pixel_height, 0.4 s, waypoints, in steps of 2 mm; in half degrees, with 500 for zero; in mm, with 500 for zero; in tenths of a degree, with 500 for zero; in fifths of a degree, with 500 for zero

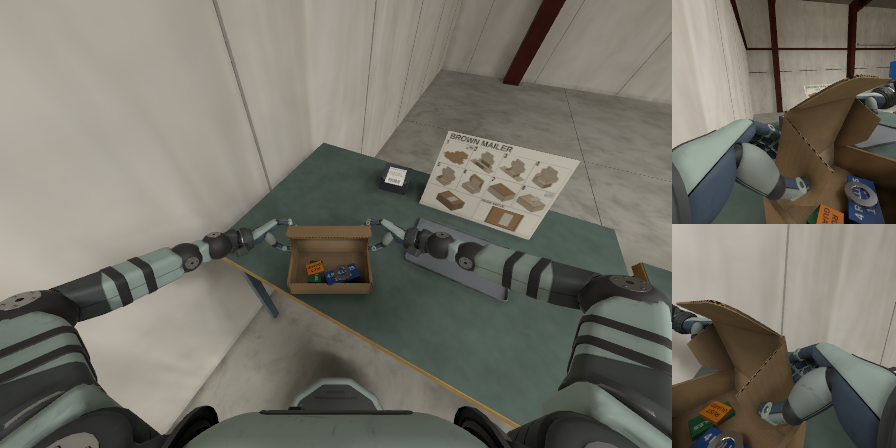R 90 540 393, -80 59 -7, -32 -32 89, 48, tips 12 9 104, 18 70 105, 3 69 105, -11 70 102. L -129 541 393, 80 59 -7, -32 32 -89, 47, tips 12 -10 104, 18 -70 106, 3 -69 105, -10 -70 102. Base. Head 0 50. Camera 1559, 0 77 64, 100 0 0

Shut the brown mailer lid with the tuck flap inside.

R365247499533500500499t502499500i500500500m500500500r500500500 L292247499533501500499t502500500i499501499m500500500r500500500 B500500500 E499500
